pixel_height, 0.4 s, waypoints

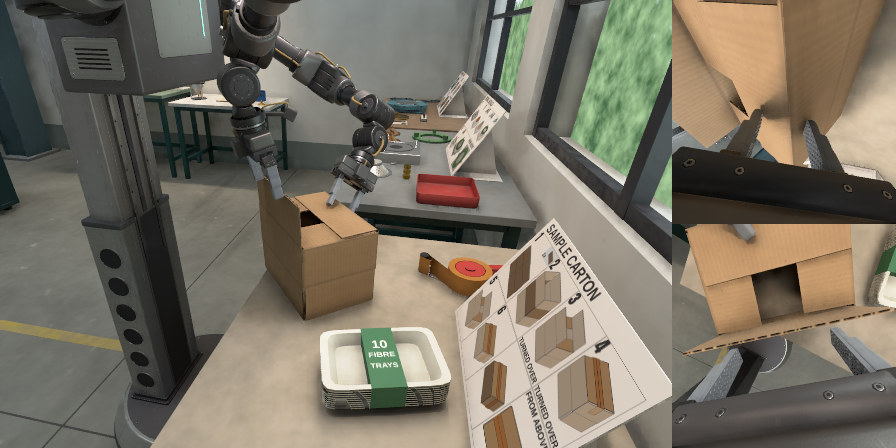R -143 296 778, 18 98 10, 49 0 -87, 110. L 19 397 887, -37 66 -66, 81 58 12, 52. Base. Camera 589, 1 45 89, 100 -2 0

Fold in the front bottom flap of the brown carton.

R279186278 L340207189501500500499 B500500500
